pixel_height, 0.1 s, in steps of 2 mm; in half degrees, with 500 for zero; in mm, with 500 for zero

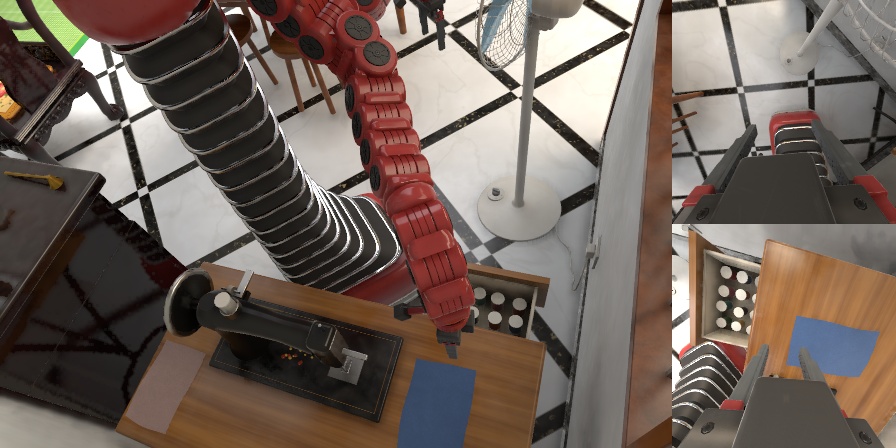R -13 959 331, 0 100 1, -20 1 -98, 44. L 43 922 1203, 0 100 0, 42 0 -91, 80. Camera 1811, -21 81 54, 97 26 0

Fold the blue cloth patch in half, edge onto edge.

R443354423499507500500 L432037444
